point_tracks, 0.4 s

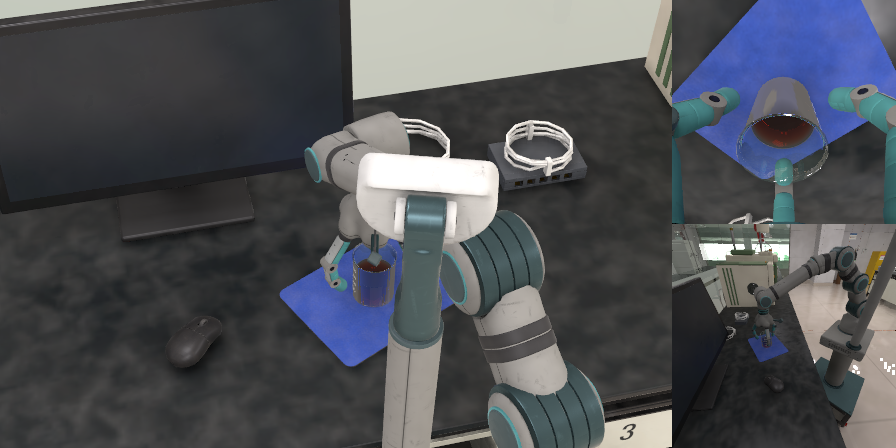R 62 75 1858, 0 69 73, -85 -39 37, 99, tips 0 -59 179, 52 30 178, -52 30 178. Camera 2312, 0 -69 -73
0: (374.2, 218.2, 1.771)
1: (403.6, 282.8, 1.836)
2: (341.7, 253.9, 1.880)
3: (0.000, -0.059, 0.179)
4: (0.052, 0.030, 0.178)
5: (-0.052, 0.030, 0.178)

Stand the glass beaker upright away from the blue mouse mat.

0: (374.2, 218.0, 1.771)
1: (400.5, 281.3, 1.838)
2: (344.6, 255.1, 1.878)
3: (0.000, -0.052, 0.179)
4: (0.046, 0.027, 0.178)
5: (-0.046, 0.027, 0.178)
